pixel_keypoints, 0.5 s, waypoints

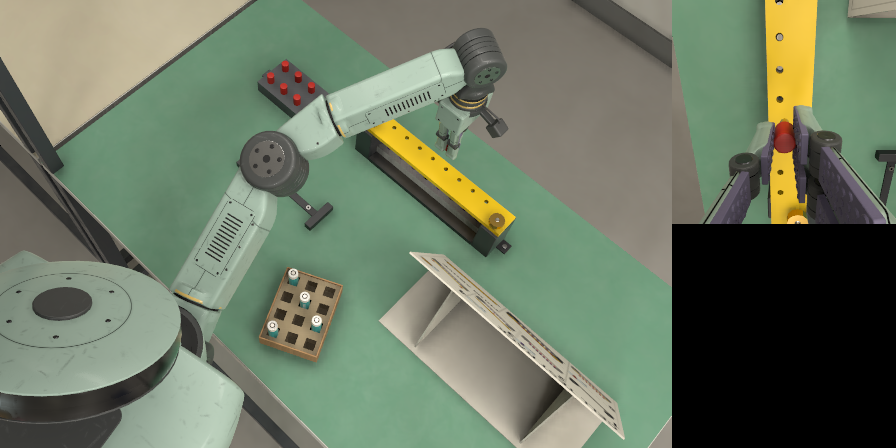R 213 -150 1374, -4 43 90, -69 64 -34, 13. Base. Camera 1367, 3 -43 -90

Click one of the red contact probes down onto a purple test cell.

R671383493658429492652440495 B500500500
